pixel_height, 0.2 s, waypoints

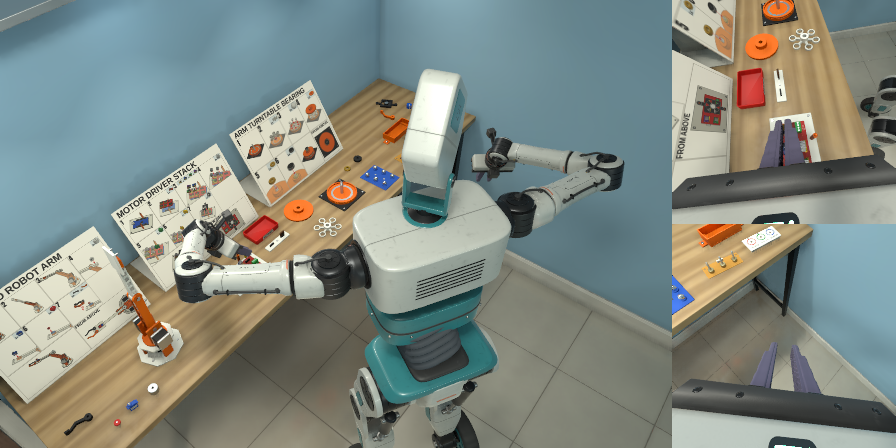R 455 1284 1422, 2 87 50, 100 0 -4, 25. L -346 1328 1152, 36 83 43, 77 0 -64, 4. Base. Camera 1403, -3 72 69, 100 4 0

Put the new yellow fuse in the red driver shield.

R483176119500499500500 L245252069500500500496 B500500500
